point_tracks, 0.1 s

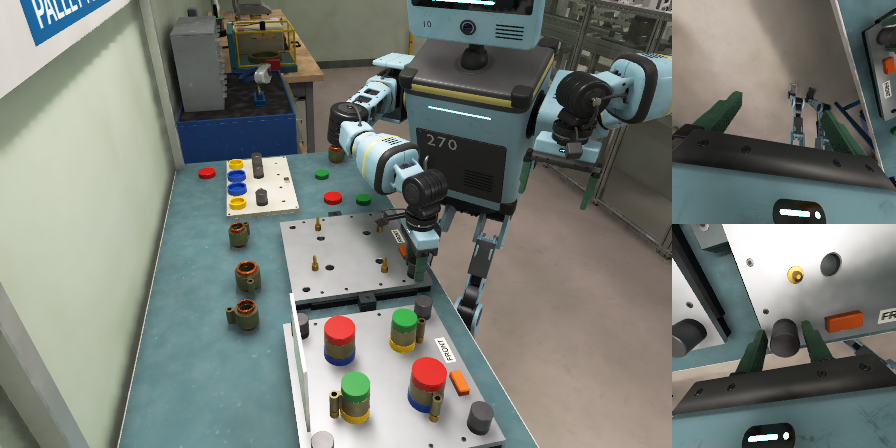R 182 102 1039, 0 83 55, -20 -54 82, 49. L 448 -61 931, 0 84 55, -83 -30 46, 110. Base. Camera 1589, 0 -84 -55
0: (419.3, 223.7, 0.973)
1: (419.0, 276.5, 1.011)
2: (408.8, 258.1, 1.067)
10: (568.0, 139.2, 0.865)
11: (519.5, 185.4, 0.961)
12: (586.0, 202.5, 0.900)
base: (0.000, 0.000, 0.000)

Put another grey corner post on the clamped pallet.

0: (420.0, 221.1, 0.971)
1: (419.6, 274.2, 1.009)
2: (409.4, 255.8, 1.065)
10: (567.9, 139.1, 0.865)
11: (519.4, 185.3, 0.961)
12: (585.9, 202.4, 0.900)
